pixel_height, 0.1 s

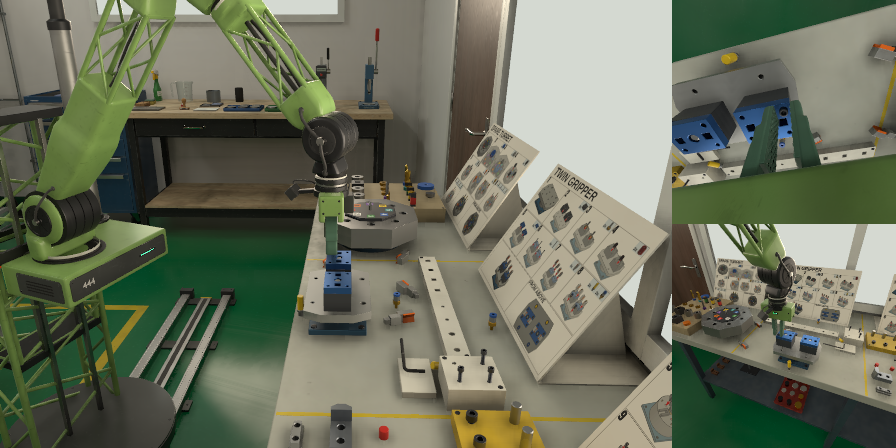R -9 428 969, 0 100 0, -1 0 100, 16. Camera 535, 0 35 94, 100 0 0

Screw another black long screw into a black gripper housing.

R331251111500500500507
